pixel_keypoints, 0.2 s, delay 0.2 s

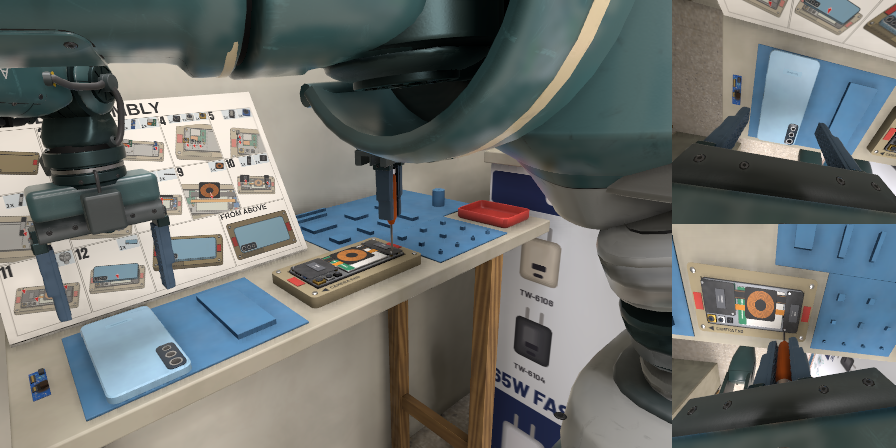R 78 -22 629, 6 95 31, 53 -29 80, 15. L -231 71 460, 6 95 31, 79 -23 56, 92. Base. Camera 271, -6 -95 -31

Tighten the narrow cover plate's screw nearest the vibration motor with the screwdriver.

R550352501553480508550475494 L257433500
